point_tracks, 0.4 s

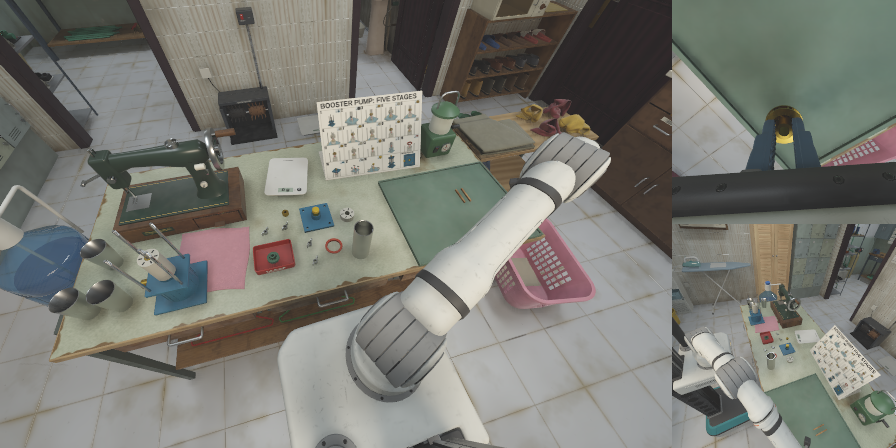R 632 -17 918, 0 59 81, 28 -78 56, 16. Base. Camera 801, 0 -58 -81
0: (538.8, 194.7, 0.821)
1: (517.6, 222.0, 0.908)
2: (516.5, 214.0, 0.928)
base: (0.000, 0.000, 0.000)

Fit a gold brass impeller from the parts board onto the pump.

0: (533.1, 194.2, 0.810)
1: (512.1, 220.0, 0.901)
2: (511.4, 215.5, 0.913)
